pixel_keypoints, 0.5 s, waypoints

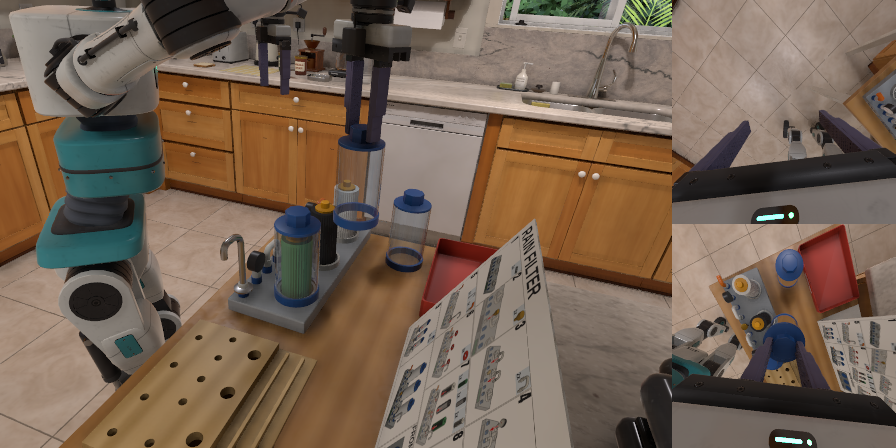R 45 -159 721, -5 88 47, 63 40 -66, 42. L -182 -407 1252, -5 88 47, 54 42 -73, 128. Base. Camera 536, 5 -88 -47

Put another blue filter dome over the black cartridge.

R506193515488304500515311528 L437227500 B500500500
